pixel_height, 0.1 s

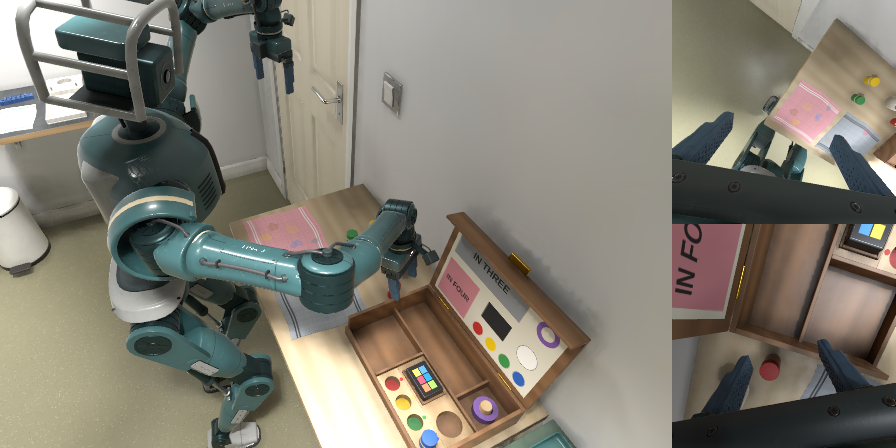R 167 828 650, 15 98 -11, -57 0 -82, 74. L -161 533 1091, 1 100 0, 72 0 -70, 110. Base. Camera 944, 0 70 72, 100 0 0

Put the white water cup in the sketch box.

R400265115502500501500 L274080412
